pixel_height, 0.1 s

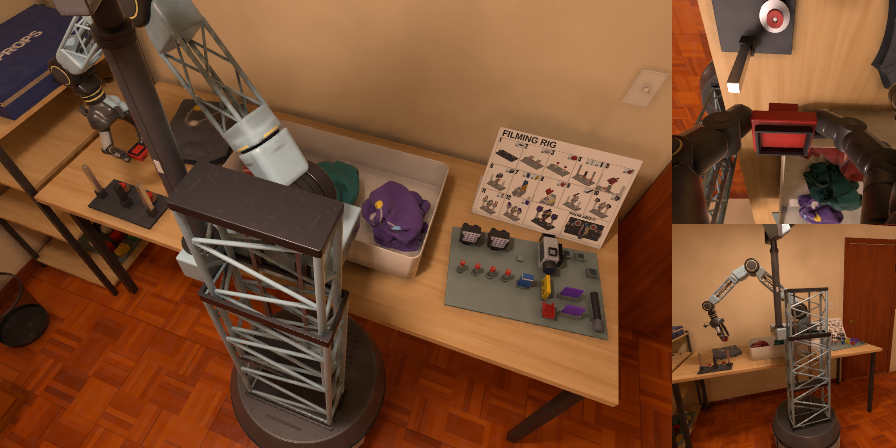R -625 929 1009, 25 97 -7, 38 -3 93, 49, tips 0 -38 175, 30 95 176, 0 34 177, -30 94 176. Base. Camera 1181, 0 79 61, 100 0 0

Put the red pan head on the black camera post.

R111155239500500501485t500519495i500500500m500472491r500501500 B500500500
